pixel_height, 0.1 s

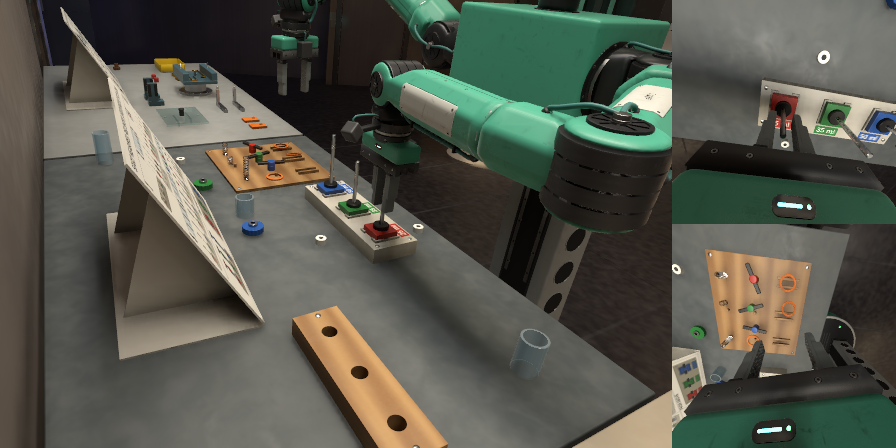R -85 268 1180, 0 100 0, 71 0 70, 60. L 110 363 765, 0 100 0, -47 0 88, 23. Base. Camera 453, 3 48 88, 100 -7 0

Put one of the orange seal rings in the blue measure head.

R293091175497501496500 L382196100 B500500500
